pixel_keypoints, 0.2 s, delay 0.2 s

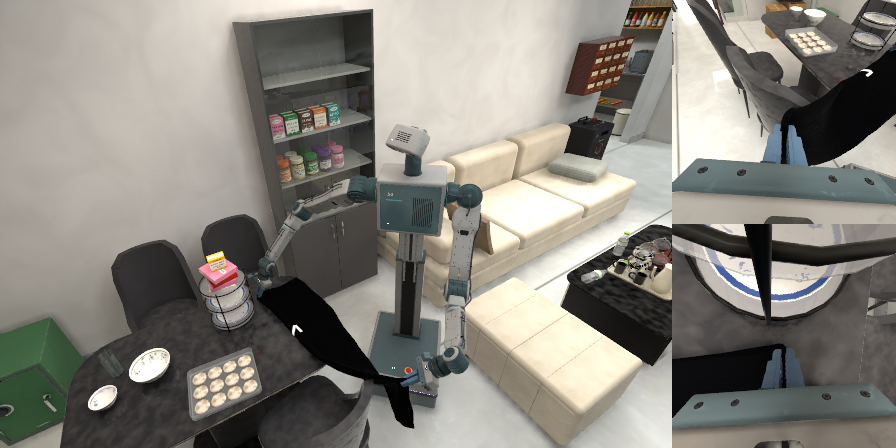R -443 406 1958, -29 87 39, -68 -48 55, 5. L 251 576 1244, -76 53 37, 3 -54 84, 6. Camera 2162, -8 -83 -55

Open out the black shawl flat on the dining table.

R425576507422601509420600505 L583708501555720500556734493
